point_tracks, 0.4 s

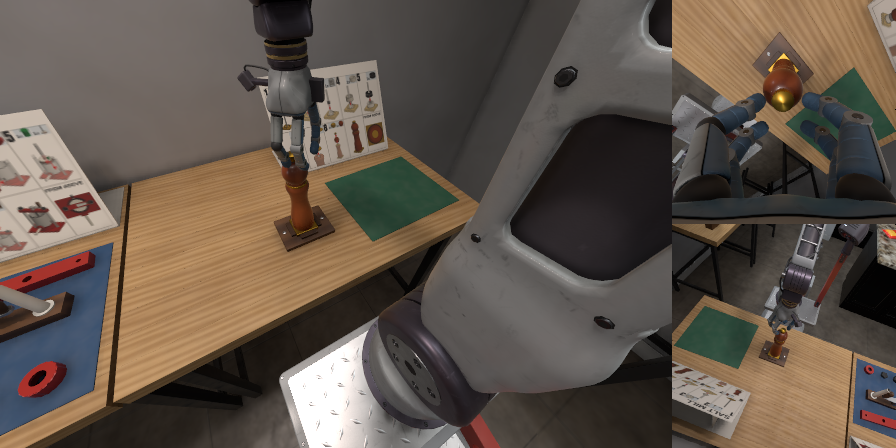R -71 -140 447, 0 65 76, 25 -73 63, 39, tips 19 -27 147, 18 28 147, -18 28 147, -18 -28 147. Camera 483, 0 -65 -76
0: (290.5, 85.7, 0.356)
1: (294.1, 161.3, 0.428)
2: (304.6, 145.3, 0.465)
3: (0.019, -0.027, 0.147)
4: (0.018, 0.028, 0.147)
5: (-0.018, 0.028, 0.147)
6: (-0.018, -0.028, 0.147)

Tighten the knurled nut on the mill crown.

0: (290.5, 83.2, 0.364)
1: (303.6, 157.4, 0.436)
2: (295.5, 142.7, 0.473)
4: (0.018, 0.027, 0.147)
5: (-0.018, 0.027, 0.147)
6: (-0.018, -0.027, 0.147)
